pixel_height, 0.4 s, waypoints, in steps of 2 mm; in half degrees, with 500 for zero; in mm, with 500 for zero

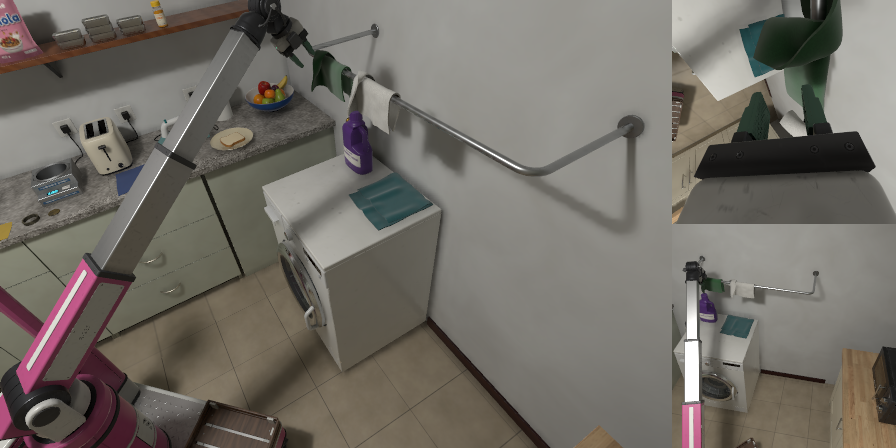R -135 395 1187, 45 85 27, 73 -53 43, 42. Camera 1860, -6 68 73, 100 9 0

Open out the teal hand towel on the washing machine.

R300088687493500512503
